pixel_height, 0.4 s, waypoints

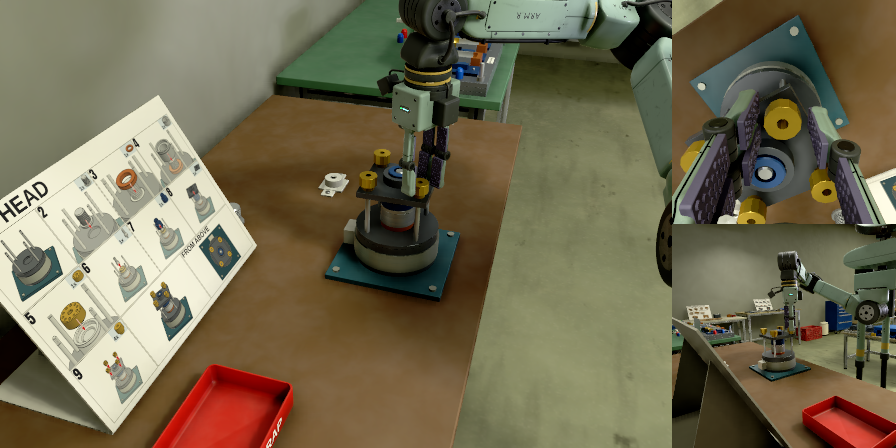R 121 459 824, 0 100 0, -75 0 -67, 36. Base. Camera 643, 0 55 84, 100 1 0

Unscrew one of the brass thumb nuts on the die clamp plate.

R419177184500602500500 B500500500
